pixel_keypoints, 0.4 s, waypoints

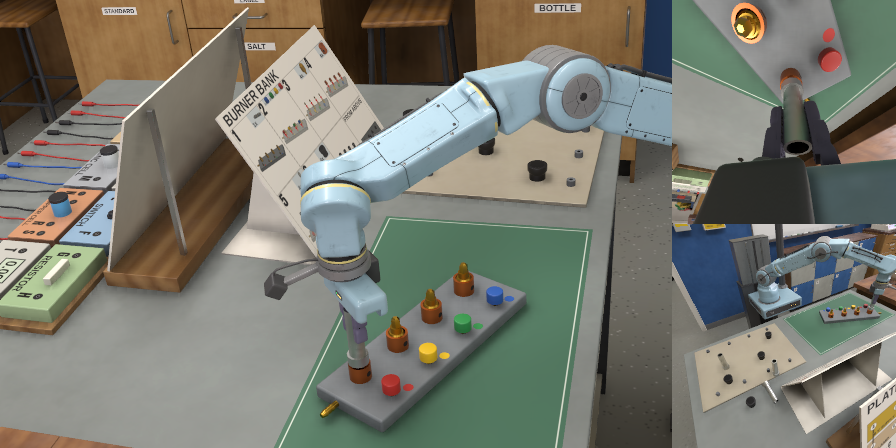R 20 132 1229, 11 85 52, 43 43 -79, 21. Base. Camera 860, -11 -85 -52

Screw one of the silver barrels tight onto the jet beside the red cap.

R507533501512635498519656503 B500500500
